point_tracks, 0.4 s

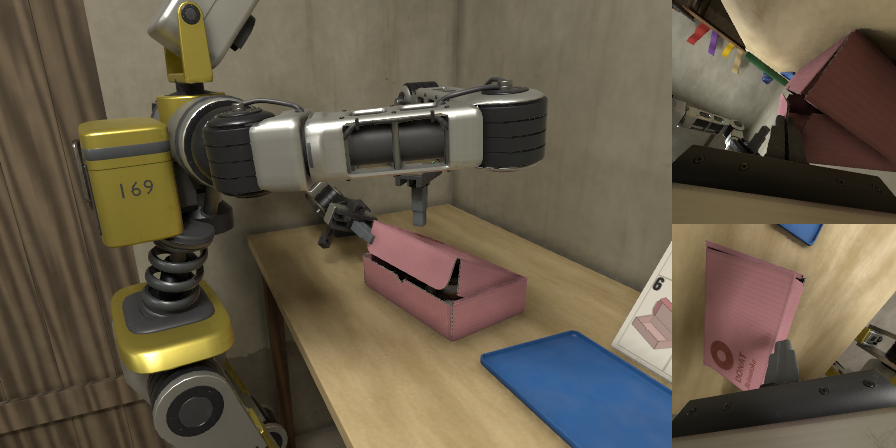R 152 -10 861, 5 95 32, -50 30 -81, 0. L 77 31 1017, 44 43 -79, 82 16 55, 2. Base. Camera 477, -5 -95 -32
0: (418.8, 152.2, 0.823)
1: (420.5, 216.2, 0.869)
2: (416.6, 219.4, 0.853)
10: (344.9, 214.3, 1.112)
11: (374.5, 238.1, 1.023)
12: (366.6, 236.7, 1.011)
base: (0.000, 0.000, 0.000)

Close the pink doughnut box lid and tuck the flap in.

0: (418.9, 152.3, 0.823)
1: (420.5, 216.2, 0.869)
2: (416.6, 219.4, 0.853)
10: (344.6, 216.8, 1.113)
11: (375.2, 240.4, 1.026)
12: (367.6, 240.5, 1.016)
